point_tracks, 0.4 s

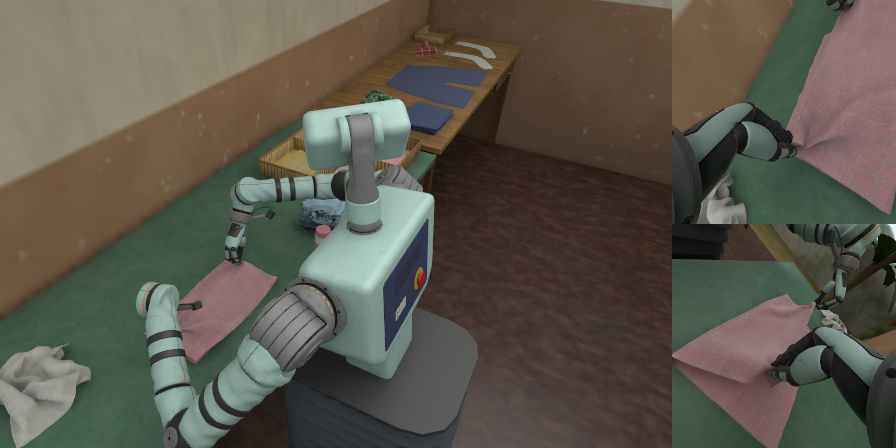R -287 107 1413, -1 80 60, -42 54 -73, 0, tips 12 36 104, 18 43 106, 3 39 105. L -422 252 1216, -2 80 60, 50 53 -69, 0, tips 11 -34 105, 19 -43 106, 4 -35 104. Base. Camera 1016, 2 -80 -60
0: (232.0, 226.8, 1.342)
1: (238.6, 257.6, 1.421)
2: (234.7, 261.7, 1.406)
3: (0.012, 0.036, 0.104)
4: (0.018, 0.043, 0.106)
5: (0.003, 0.039, 0.105)
10: (157.4, 288.9, 1.144)
11: (168.1, 326.0, 1.209)
12: (166.0, 320.6, 1.223)
13: (0.011, -0.034, 0.105)
14: (0.019, -0.043, 0.106)
15: (0.004, -0.035, 0.104)
base: (0.000, 0.000, 0.000)

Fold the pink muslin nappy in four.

0: (220.8, 228.3, 1.369)
1: (227.8, 258.3, 1.448)
2: (223.9, 262.3, 1.434)
3: (0.016, 0.064, 0.088)
4: (0.015, 0.022, 0.094)
5: (0.005, 0.030, 0.099)
10: (146.8, 288.7, 1.170)
11: (157.5, 325.0, 1.235)
12: (155.4, 319.8, 1.249)
13: (0.016, -0.066, 0.088)
14: (0.014, -0.019, 0.094)
15: (0.005, -0.028, 0.100)
